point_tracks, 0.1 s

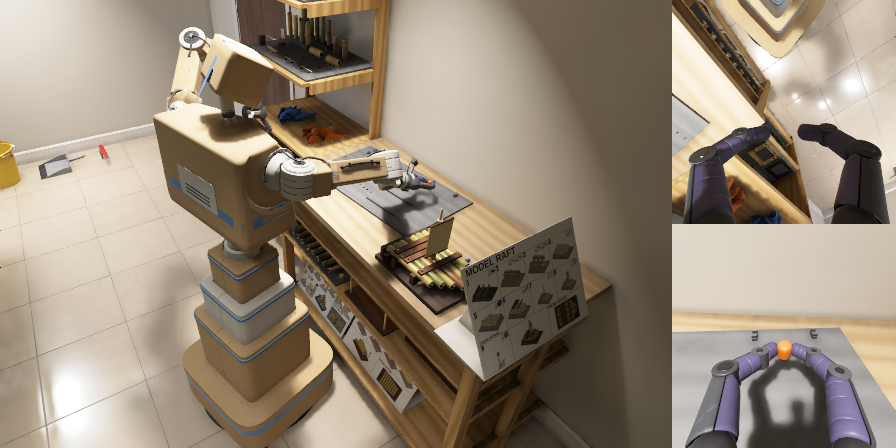R 362 -160 1778, 78 0 62, 54 51 -67, 11, tips 0 -13 145, 0 14 146. L -317 -334 1799, -8 79 61, -100 -5 -7, 28, tips 0 22 130, 0 -22 131. Base. Camera 1010, 1 -80 -60
0: (407.0, 180.0, 1.703)
1: (425.4, 180.0, 1.788)
2: (430.8, 183.6, 1.767)
3: (0.000, -0.013, 0.145)
4: (0.000, 0.014, 0.146)
10: (253.3, 109.4, 1.725)
11: (248.1, 137.7, 1.797)
12: (260.4, 138.4, 1.800)
13: (0.000, 0.022, 0.130)
14: (0.000, -0.022, 0.131)
base: (0.000, 0.000, 0.000)

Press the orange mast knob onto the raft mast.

0: (407.0, 179.9, 1.703)
1: (426.4, 180.5, 1.784)
2: (429.8, 182.8, 1.771)
3: (0.000, 0.001, 0.139)
4: (0.000, -0.010, 0.135)
10: (253.3, 109.4, 1.725)
11: (248.1, 137.7, 1.797)
12: (260.5, 138.4, 1.800)
13: (0.000, 0.023, 0.130)
